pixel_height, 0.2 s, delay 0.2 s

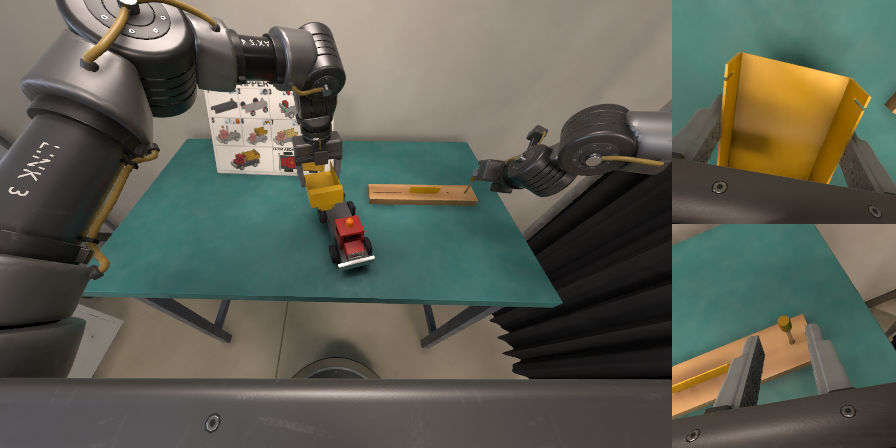R 409 397 483, 17 65 74, 98 0 -22, 36. L -45 403 471, -1 100 -1, 97 1 26, 83. Base. Head 0 52. Camera 533, 0 79 62, 100 0 0

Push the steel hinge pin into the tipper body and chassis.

R483174126500500500500 L330180123500500500490 B500500500
